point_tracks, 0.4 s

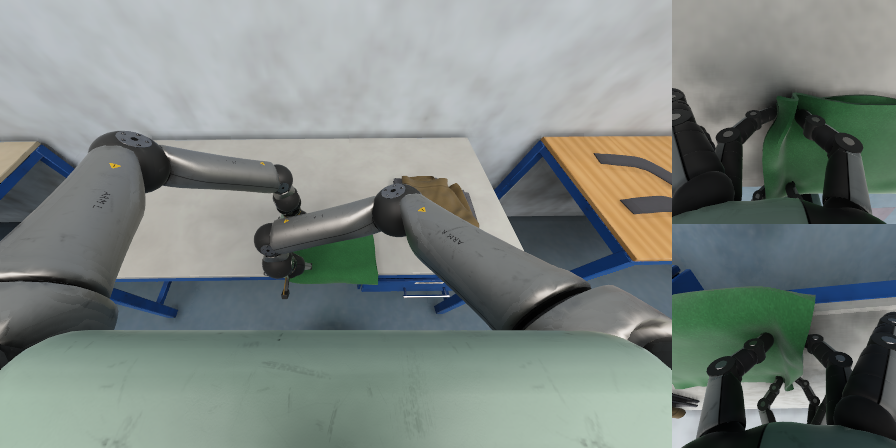R -137 150 781, 2 23 97, -100 0 2, 21, tips 0 -21 145, 23 102 130, 0 17 147, -23 100 131. L -137 27 857, 3 44 90, 100 0 -3, 20, tips 0 22 144, 23 -103 129, 0 -16 147, -23 -99 133. Base. Head 0 58. Camera 1563, 0 -53 -85
0: (287.8, 264.1, 0.664)
1: (301.4, 266.0, 0.780)
2: (289.7, 266.0, 0.781)
3: (0.000, -0.021, 0.145)
4: (0.023, 0.102, 0.130)
5: (0.000, 0.017, 0.147)
6: (-0.023, 0.100, 0.131)
10: (293.0, 215.5, 0.749)
11: (304.4, 230.1, 0.856)
12: (293.9, 230.1, 0.857)
13: (0.000, 0.022, 0.144)
14: (0.023, -0.103, 0.129)
15: (0.000, -0.016, 0.147)
16: (-0.023, -0.099, 0.133)
base: (0.000, 0.000, 0.000)
head: (0.001, 1.012)

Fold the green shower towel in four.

0: (288.3, 264.0, 0.666)
1: (300.3, 265.9, 0.783)
2: (291.5, 265.9, 0.783)
4: (0.023, 0.102, 0.129)
5: (0.000, 0.010, 0.146)
6: (-0.023, 0.103, 0.129)
10: (293.3, 215.8, 0.751)
11: (301.8, 230.4, 0.858)
12: (296.5, 230.4, 0.859)
13: (0.000, 0.017, 0.145)
15: (0.000, -0.008, 0.147)
16: (-0.023, -0.103, 0.129)
